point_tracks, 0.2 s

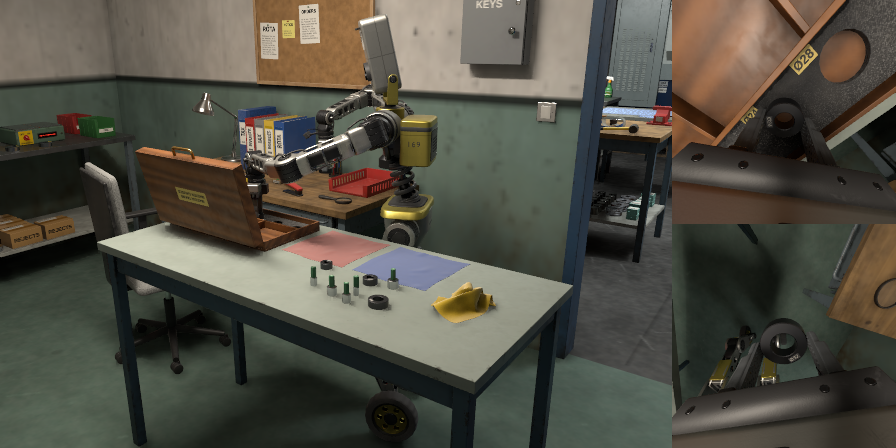R -42 -244 2508, 1 95 31, 14 -31 94, 59. L -300 -45 2262, 2 95 30, 15 -30 94, 48. Base. Camera 680, -1 -95 -30
0: (324.7, 137.8, 2.471)
1: (323.7, 167.9, 2.470)
2: (326.7, 163.9, 2.545)
10: (255.2, 180.9, 2.226)
11: (259.3, 208.9, 2.294)
12: (254.5, 213.9, 2.230)
base: (0.000, 0.000, 0.000)

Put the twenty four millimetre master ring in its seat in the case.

0: (324.8, 137.5, 2.471)
1: (324.0, 167.4, 2.475)
2: (326.5, 163.9, 2.540)
10: (255.9, 180.9, 2.225)
11: (259.7, 209.2, 2.289)
12: (255.6, 213.5, 2.235)
